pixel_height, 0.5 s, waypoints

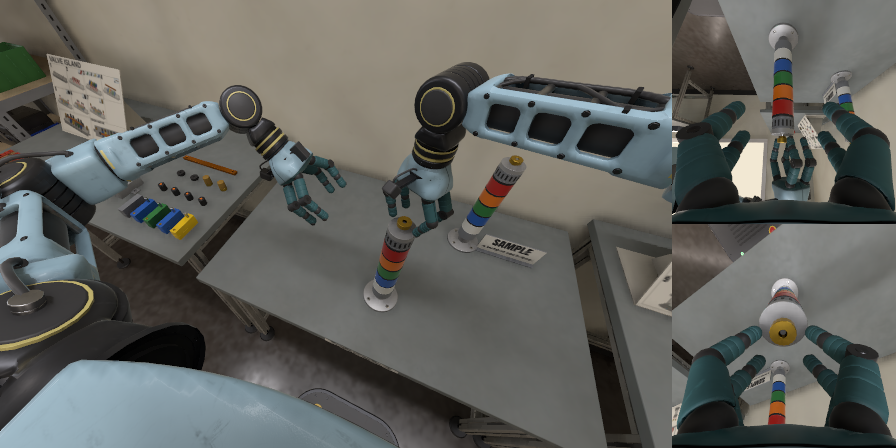R 145 366 315, 1 100 -1, -60 1 80, 44, tips 19 -30 131, 19 30 131, -19 30 131, -19 -30 131. L -20 374 365, 65 72 -26, 37 0 93, 80, tips 19 48 131, 19 -48 131, -19 -48 131, -19 48 131. Base. Camera 710, 0 78 63, 100 0 0

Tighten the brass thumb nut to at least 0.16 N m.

R401212344500378500499t500500500i500500500m500500500r500500500 L325199337500500500501i500500500m500500500r500500500 B500500500
